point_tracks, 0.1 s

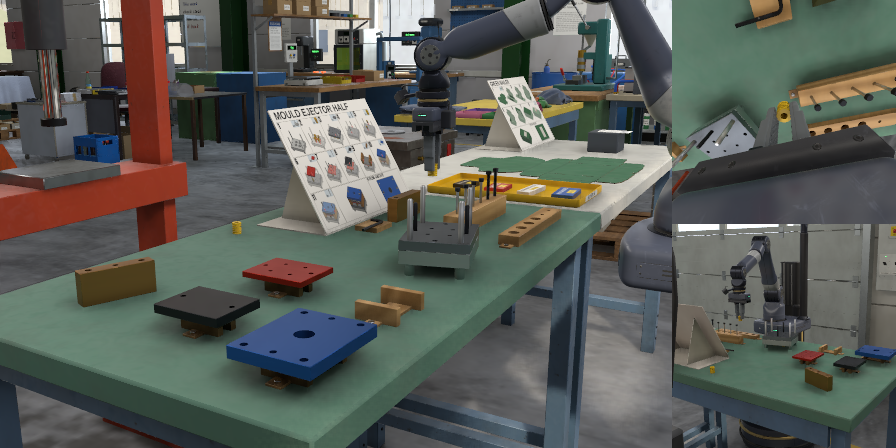R 201 -125 1550, 2 97 23, 48 -21 85, 19. Base. Camera 1252, -1 -97 -23
0: (431.8, 105.4, 1.522)
1: (427.7, 164.7, 1.534)
2: (434.6, 162.0, 1.567)
base: (0.000, 0.000, 0.000)

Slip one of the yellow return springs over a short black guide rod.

0: (428.0, 102.8, 1.470)
1: (424.5, 164.0, 1.484)
2: (430.4, 161.7, 1.512)
